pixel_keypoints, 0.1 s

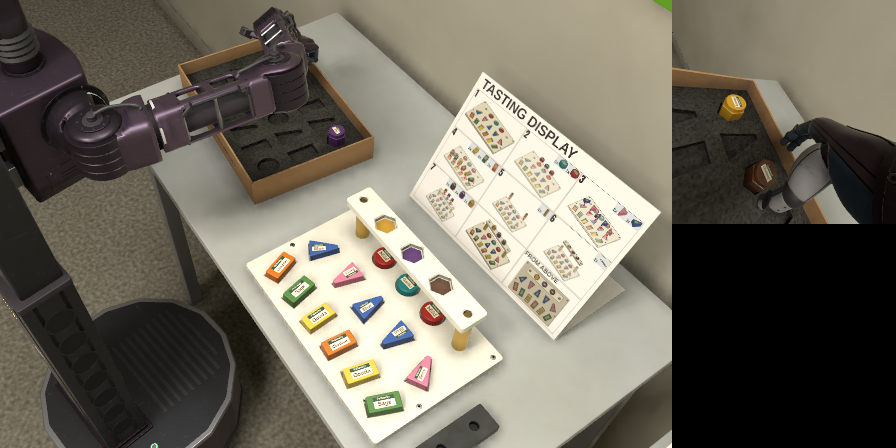R -87 -353 1594, -1 62 78, 53 -66 53, 65, tips 13 1 104, 20 78 106, 5 78 105, -8 34 55, -18 33 50. Base. Camera 1119, 0 -62 -78

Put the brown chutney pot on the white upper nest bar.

R459208505452287506470259503t500500500i500500500m500501500r500500499l500500500 B500500500
